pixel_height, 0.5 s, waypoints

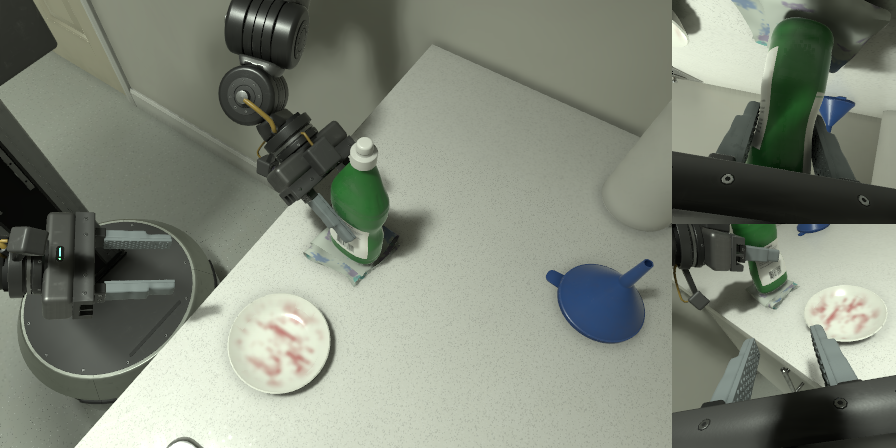R -204 540 262, 89 41 21, 23 0 -97, 50. L 35 563 340, 64 50 -58, 67 0 74, 46. Camera 651, 1 86 51, 100 -1 0

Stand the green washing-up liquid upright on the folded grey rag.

R161263111 L356227078500500500490
